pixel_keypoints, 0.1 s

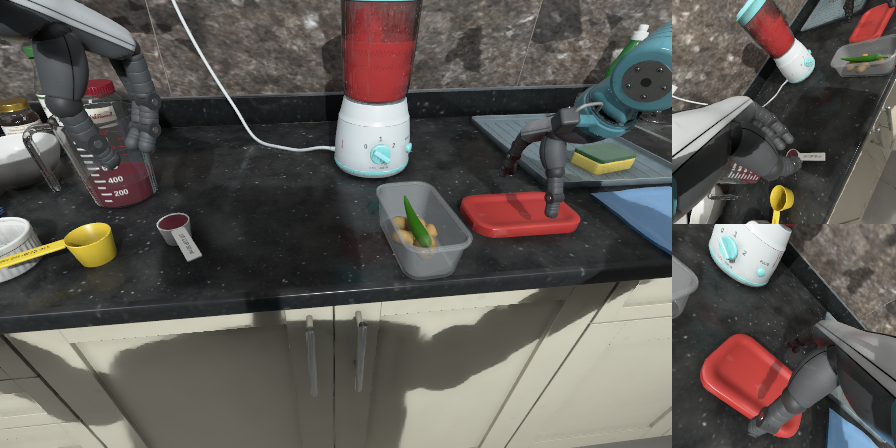R 293 -56 529, 0 81 59, -10 -58 81, 96, tips 15 -16 121, 21 107 124, 4 110 123. L -192 -72 313, 0 81 59, -33 56 -76, 21, tips 15 -29 124, 21 -65 126, 4 -65 125. Camera 1221, 0 -81 -59

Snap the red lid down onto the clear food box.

R717328500t500500500i500503499m500500500 L229145501270396495308367506t500500500i500500500m500499500
